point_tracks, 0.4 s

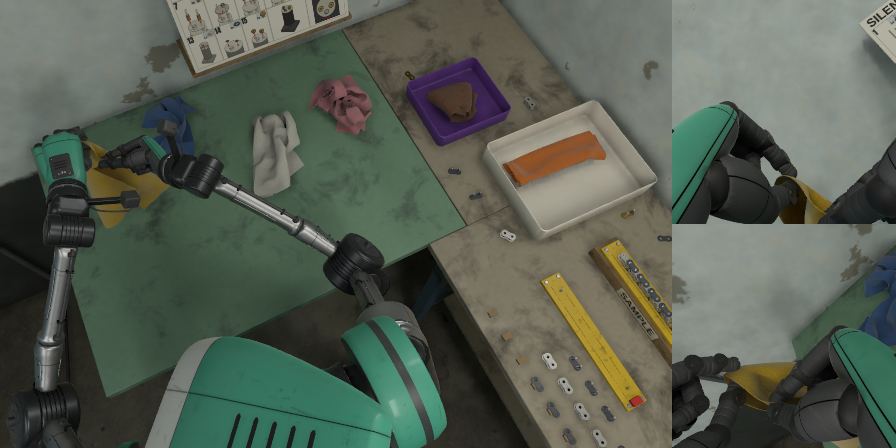R -441 -120 1004, -97 24 4, -14 -67 73, 0, tips 15 41 125, 18 51 125, 6 45 63, -10 42 56, -21 41 51. L -474 -154 980, -20 -35 92, 21 90 38, 0, tips 13 -40 123, 17 -53 124, 7 -45 63, -10 -43 56, -22 -42 51. Base. Camera 2042, 0 -39 -92
0: (165.2, 145.5, 0.999)
1: (104.3, 163.7, 0.997)
2: (106.2, 157.6, 1.011)
3: (0.015, 0.041, 0.125)
4: (0.018, 0.051, 0.125)
5: (0.006, 0.045, 0.063)
6: (-0.010, 0.042, 0.056)
7: (-0.021, 0.041, 0.051)
10: (64.4, 155.6, 0.870)
11: (84.1, 146.2, 0.984)
12: (79.9, 135.9, 0.976)
13: (0.013, -0.040, 0.123)
14: (0.017, -0.053, 0.124)
15: (0.007, -0.045, 0.063)
16: (-0.010, -0.043, 0.056)
17: (-0.022, -0.042, 0.051)
base: (0.000, 0.000, 0.000)

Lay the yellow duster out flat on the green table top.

0: (166.4, 139.2, 0.996)
1: (106.1, 159.1, 0.995)
2: (107.7, 152.7, 1.009)
3: (0.017, 0.053, 0.121)
4: (0.019, 0.039, 0.121)
6: (-0.010, 0.044, 0.056)
10: (64.5, 155.6, 0.870)
11: (84.1, 146.1, 0.984)
12: (79.9, 135.9, 0.976)
13: (0.016, -0.048, 0.120)
14: (0.018, -0.046, 0.121)
17: (-0.021, -0.041, 0.052)
